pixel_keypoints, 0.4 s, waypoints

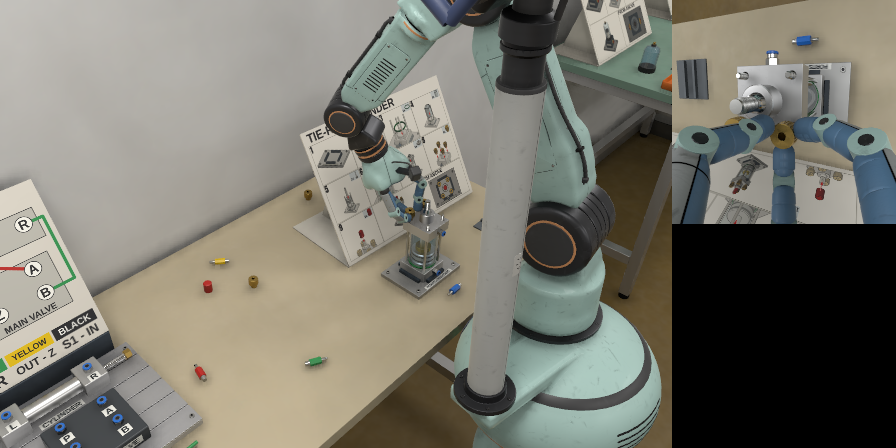R 143 -28 1273, 48 69 54, -86 50 12, 16, tips 0 -17 147, 13 10 145, -13 8 145. Base. Camera 916, 0 -79 -61

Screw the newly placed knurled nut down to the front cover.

R544412500575479496567477504t500505498i497497499m504498498
